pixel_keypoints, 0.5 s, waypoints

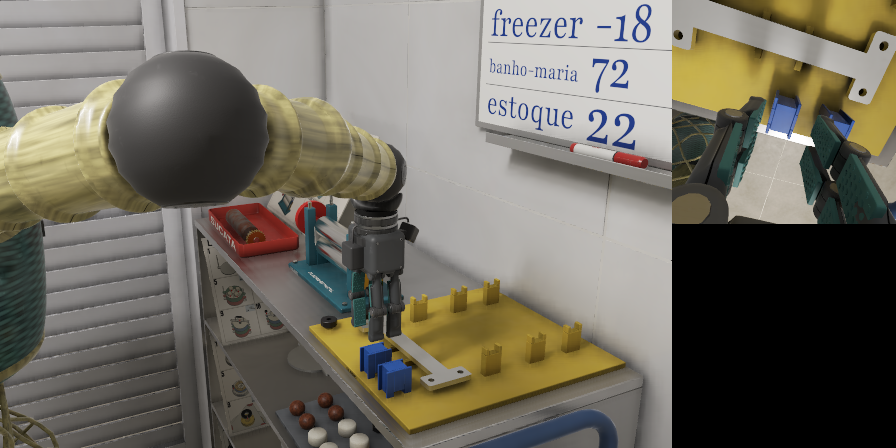R 61 146 1010, 2 95 30, 43 26 -87, 44. Base. Camera 546, -2 -95 -30

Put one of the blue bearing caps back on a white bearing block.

R539574516529669515549696516 B500500500
